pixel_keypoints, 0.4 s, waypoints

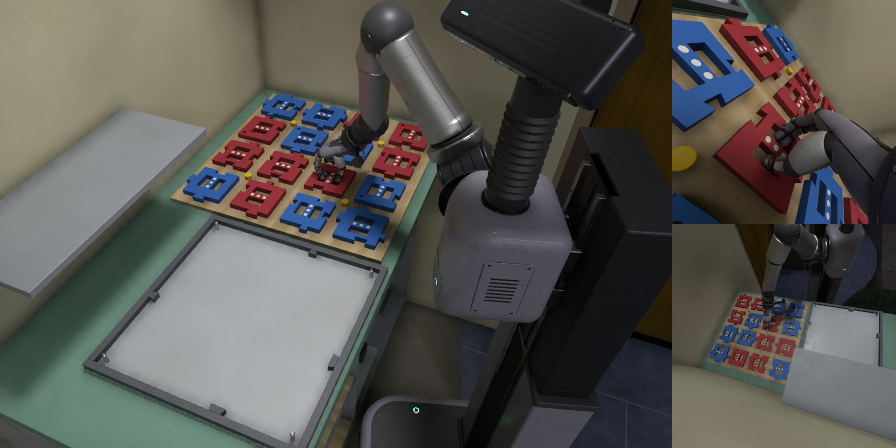R -14 -118 1296, -1 72 70, -92 -28 27, 23, tips 13 21 105, 20 58 105, 5 57 105, -8 34 56. Base. Camera 1655, 0 -73 -69

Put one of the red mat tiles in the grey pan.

R494369502498431504490427500t500506500i500494500m500496501r500500500
